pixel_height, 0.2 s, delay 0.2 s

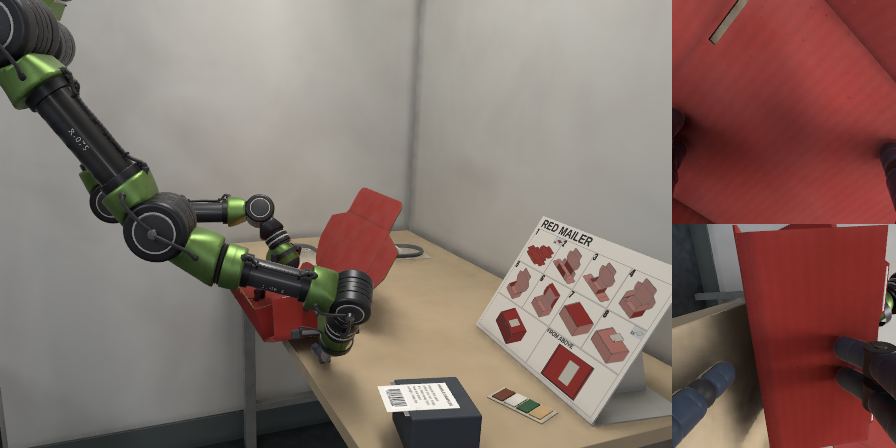R -35 496 1115, -35 31 88, -12 -95 28, 67, tips 0 -42 146, 12 41 146, -12 43 147. L -124 537 1367, 0 100 1, 87 1 -50, 126, tips 0 75 145, 12 -74 147, -12 -74 147. Base. Camera 553, 0 24 97, 100 -2 0

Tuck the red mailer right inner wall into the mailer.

R313325057500500500498t500501500i500499500m500498500 L281305003499500499491t500499500i500507503m500513504 B500500500
